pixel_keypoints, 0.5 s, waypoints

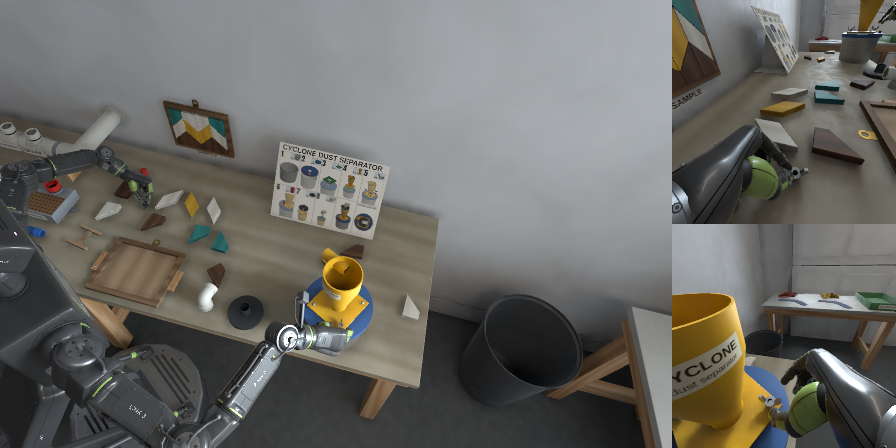R 8 294 1163, 19 4 98, 94 27 -20, 22, tips 15 21 124, 15 72 126, 6 43 74, -10 40 66, -21 39 59. L -753 -88 1621, 11 94 34, -96 19 -22, 0, tips 14 -40 123, 17 -53 125, 7 -44 65, -10 -40 58, -21 -41 53. Base. Camera 1314, 7 -60 -80

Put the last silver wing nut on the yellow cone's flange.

R480654493483638493494642496t500506499i500494499m500500500r500500499l500500500 L297412479301459479310457481t505481492i503520491m500499498r499499499l500499498 B500500500
